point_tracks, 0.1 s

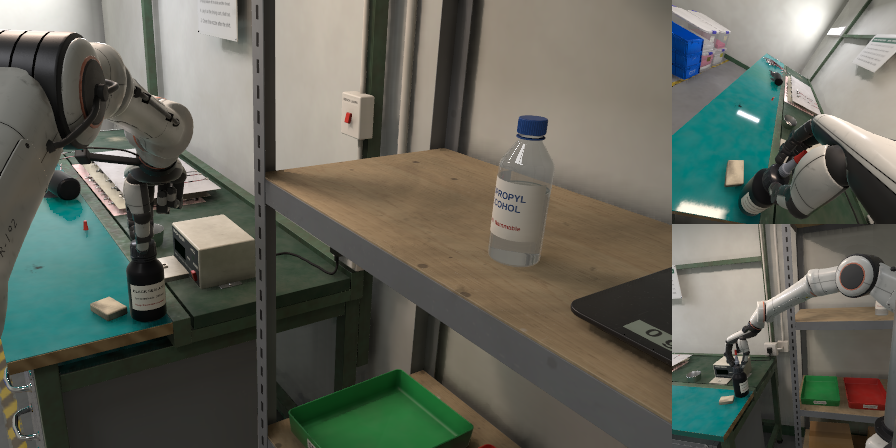R -364 25 1181, -12 90 41, -31 -43 85, 32, tips 22 40 176, 33 93 177, 8 94 177, -15 60 80, -31 59 73. Camera 625, 3 -93 -36
0: (140.6, 176.5, 1.131)
1: (141.6, 242.5, 1.158)
2: (140.4, 230.0, 1.203)
3: (0.022, 0.040, 0.176)
4: (0.033, 0.093, 0.177)
5: (0.008, 0.094, 0.177)
6: (-0.015, 0.060, 0.080)
7: (-0.031, 0.059, 0.073)

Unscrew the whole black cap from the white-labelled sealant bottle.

0: (141.9, 190.3, 1.137)
1: (142.5, 254.0, 1.169)
2: (140.9, 245.1, 1.200)
3: (0.023, 0.064, 0.169)
4: (0.032, 0.083, 0.175)
5: (0.008, 0.082, 0.172)
6: (-0.015, 0.061, 0.080)
7: (-0.030, 0.059, 0.072)
